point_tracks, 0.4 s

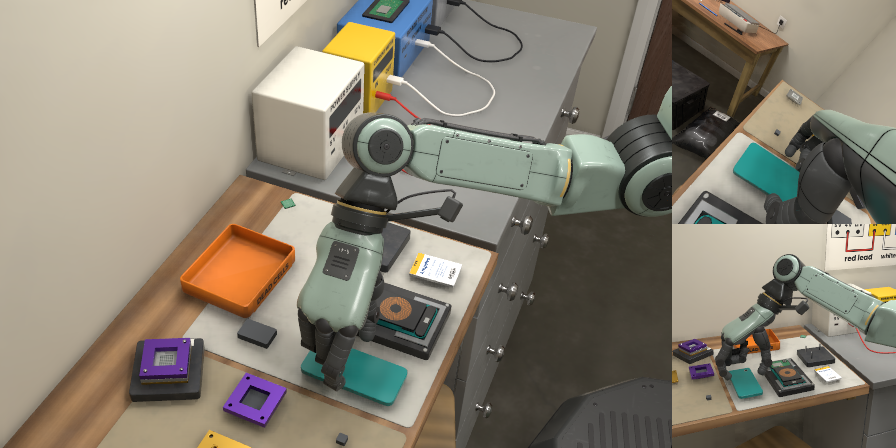R 20 162 1010, 4 76 65, -43 60 -68, 40, tips 20 15 142, 19 97 143, 8 52 88, -13 48 78. Base. Camera 835, 0 -74 -68
0: (348.7, 285.4, 0.932)
1: (361.7, 338.8, 1.030)
2: (341.0, 373.5, 0.989)
3: (0.020, 0.015, 0.142)
4: (0.019, 0.097, 0.143)
5: (0.008, 0.052, 0.088)
6: (-0.013, 0.048, 0.078)
base: (0.000, 0.000, 0.000)

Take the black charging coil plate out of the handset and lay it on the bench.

0: (360.0, 273.2, 0.945)
1: (369.8, 328.4, 1.041)
2: (352.1, 358.3, 1.005)
3: (0.021, 0.020, 0.133)
4: (0.021, 0.092, 0.134)
5: (0.008, 0.052, 0.089)
6: (-0.013, 0.048, 0.079)
